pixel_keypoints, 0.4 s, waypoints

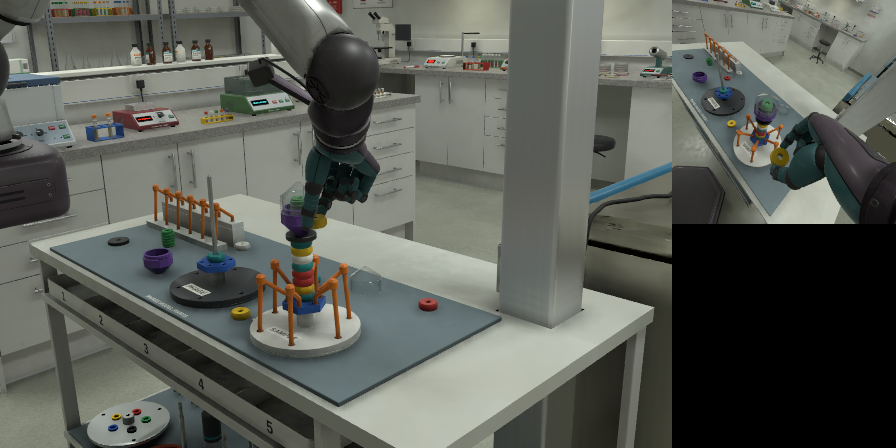R -26 -12 914, -29 88 39, 36 -28 89, 16, tips 15 24 125, 15 66 125, 7 44 68, -10 41 60, -22 40 54. Base. Camera 486, -3 -96 -29

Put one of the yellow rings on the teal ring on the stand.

R448318586422443585426437570t500508499i501493498m500501498r500501498l500500500 B500500500
